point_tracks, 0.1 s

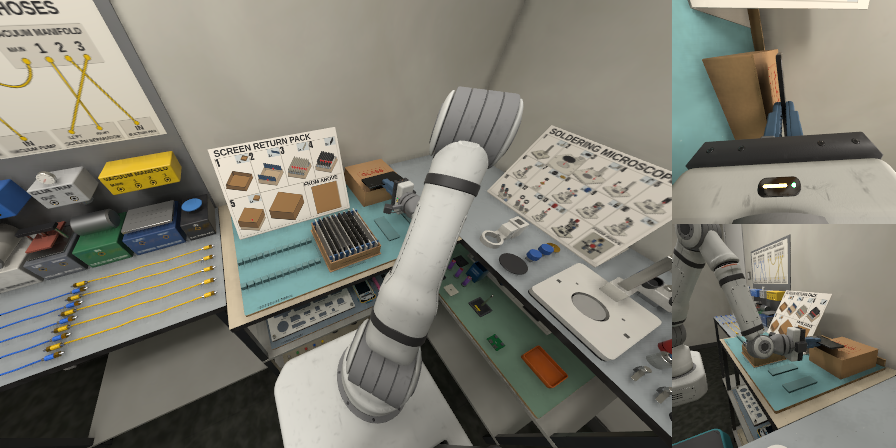R 185 -148 824, -38 -58 72, -5 -76 -65, 6. Base. Head -23 46. Camera 612, 0 -69 -72
0: (405.0, 199.2, 0.738)
1: (384.8, 185.7, 0.832)
2: (385.5, 179.6, 0.816)
base: (0.000, 0.000, 0.000)
head: (-0.399, 0.809)

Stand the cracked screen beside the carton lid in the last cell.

0: (407.0, 194.7, 0.720)
1: (385.6, 181.3, 0.812)
2: (386.0, 176.4, 0.799)
